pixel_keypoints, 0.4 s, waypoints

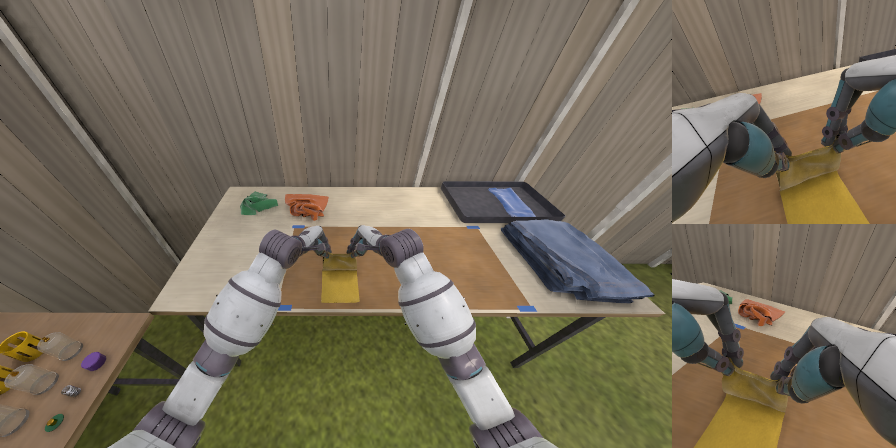R 64 103 800, -37 61 70, 0 -76 65, 0, tips 21 54 153, 36 64 155, 5 66 155. L -33 104 802, 41 60 69, 0 75 -66, 0, tips 17 -54 153, 26 -68 156, 5 -68 155. Base. Head 0 42. Camera 1550, 0 -74 -67

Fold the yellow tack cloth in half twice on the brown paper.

R535531465518557481518549479t504525489i493481491m501490495 L473530466489557481489549479t508474489i502522492m501510495 E500500
